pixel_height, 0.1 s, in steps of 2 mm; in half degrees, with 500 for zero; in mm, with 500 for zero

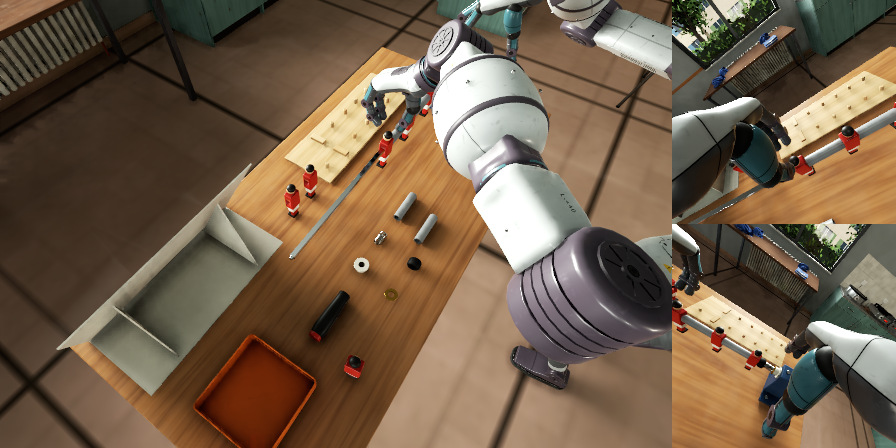R 371 556 870, 0 100 0, -82 0 57, 119, tips 21 -14 152, 30 130 154, 6 130 155. L 130 611 672, 0 100 -1, 83 -1 -56, 32, tips 21 -32 153, 34 -84 154, 9 -84 154. Camera 1619, 1 84 54, 100 -1 0

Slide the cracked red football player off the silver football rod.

R484047532 L387131486501500500501t500500500i500500500m500500500
